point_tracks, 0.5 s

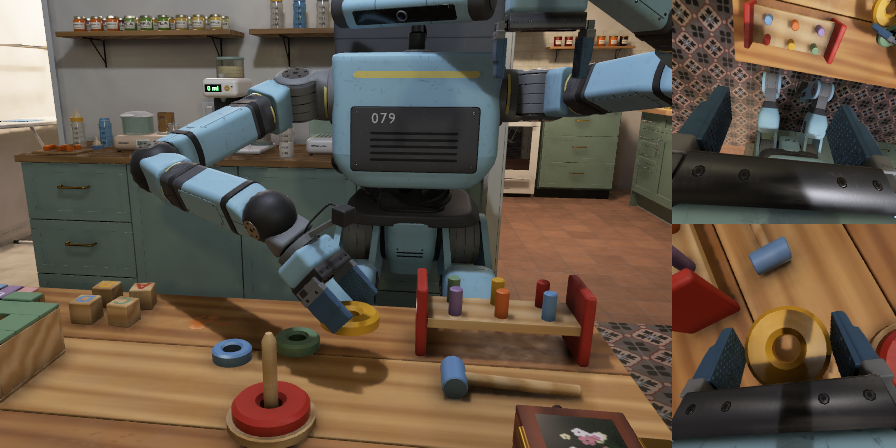R 22 115 771, 68 73 -13, -42 24 -88, 83. L 276 -210 746, 0 97 26, -99 -3 14, 94. Camera 410, 0 -97 -26
0: (293.6, 242.3, 0.787)
1: (364.3, 292.1, 0.816)
2: (335.1, 319.1, 0.726)
10: (546.8, -27.4, 0.715)
11: (494.9, 68.6, 0.754)
12: (582.3, 68.3, 0.738)

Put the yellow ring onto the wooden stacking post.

0: (241.2, 218.0, 0.697)
1: (321.0, 276.2, 0.722)
2: (285.5, 301.6, 0.641)
10: (546.8, -27.2, 0.715)
11: (495.0, 68.8, 0.754)
12: (582.4, 68.5, 0.738)
